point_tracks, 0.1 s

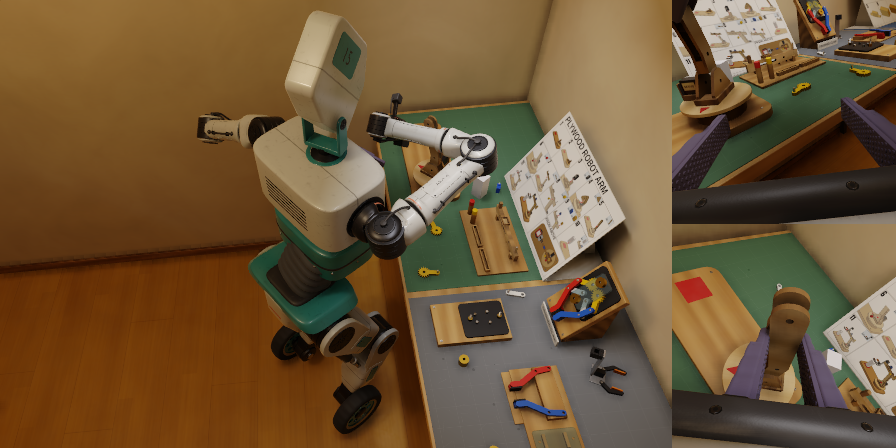R 292 -268 1745, 67 1 74, 71 29 -65, 31. L 113 -152 1829, 85 48 -22, -51 68 -52, 128. Base. Camera 1407, -5 -63 -77
0: (407.3, 130.9, 1.657)
1: (423.3, 134.4, 1.762)
2: (436.9, 137.5, 1.729)
10: (338.2, 158.8, 1.854)
11: (358.7, 190.6, 1.790)
12: (380.8, 161.3, 1.867)
base: (0.000, 0.000, 0.000)

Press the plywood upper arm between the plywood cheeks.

0: (407.2, 132.1, 1.661)
1: (427.2, 136.5, 1.756)
2: (432.5, 137.7, 1.743)
